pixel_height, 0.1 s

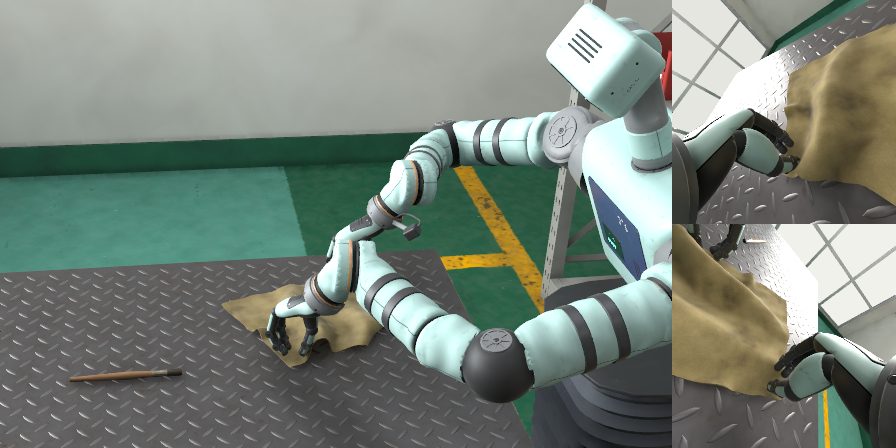R 51 887 1463, -1 100 1, -100 -1 2, 14, tips 13 26 105, 18 53 106, 3 53 105. L -39 896 1255, 0 100 0, 94 0 -35, 14, tips 13 -26 105, 18 -53 105, 4 -53 105. Camera 913, 1 47 88, 100 -3 0

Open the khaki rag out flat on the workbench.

R349278017500500500500t500500500i500500499m500500500 L293346017500500500499t500500500i500500500m500500500
